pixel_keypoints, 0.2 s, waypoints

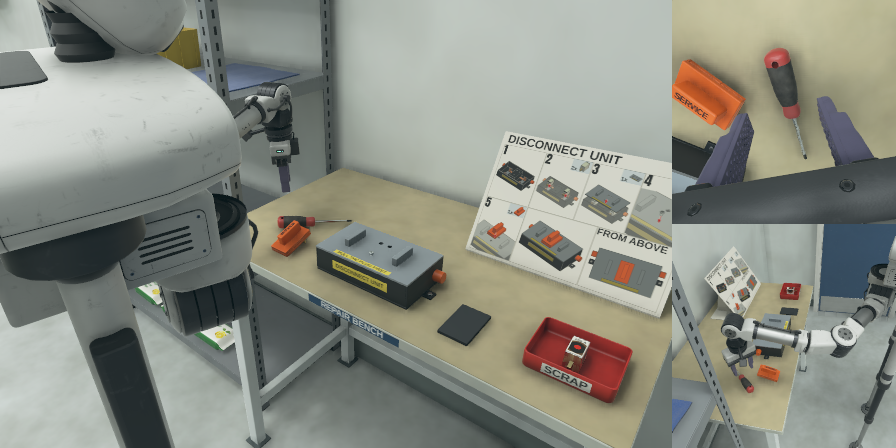R -130 -109 1279, 8 87 48, -8 -48 88, 56. Base. Camera 649, -3 -88 -48

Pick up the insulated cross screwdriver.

R443371500449445500450428500 B500500500
